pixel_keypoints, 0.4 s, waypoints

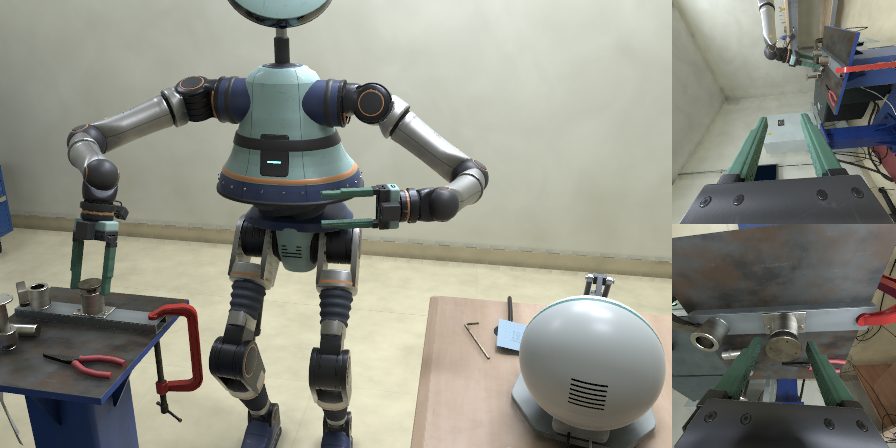R -503 127 1282, -12 99 5, 93 13 -34, 66. L -16 -28 1209, -99 5 -13, 0 94 34, 48. Camera 1406, 0 -93 -36

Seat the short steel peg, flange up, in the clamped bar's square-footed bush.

R260500498237581499273591497 L551473500491502500491452500
